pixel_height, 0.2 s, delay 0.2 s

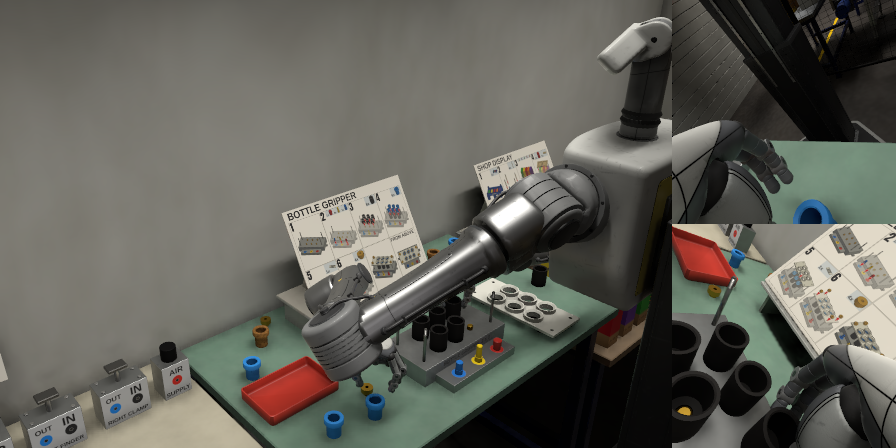R 303 911 1465, 0 100 0, -97 0 25, 36, tips 14 23 134, 26 75 136, 6 75 135, -11 46 60. L 82 925 1150, 0 100 0, -100 0 8, 54, tips 13 -16 134, 25 -86 136, 7 -86 136, -11 -44 71. Base. Camera 1016, 0 42 91, 100 1 0

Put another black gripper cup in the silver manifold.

R452303097500500500485t499521495i498490497m501490497r500499501 L375382091500500500501t500500500m500499500r500500500 B500500500
